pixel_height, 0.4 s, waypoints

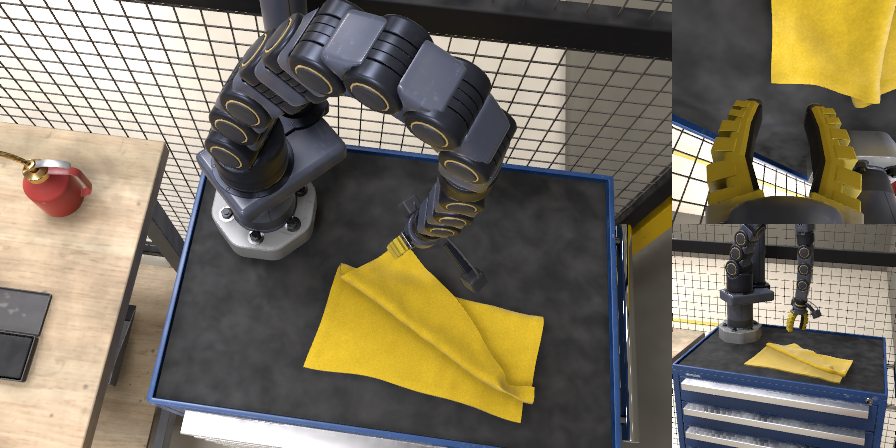R 109 871 324, -12 98 15, -83 -1 -56, 33. Camera 954, 0 93 37, 100 0 0

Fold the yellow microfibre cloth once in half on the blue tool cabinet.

R413255020493496494498
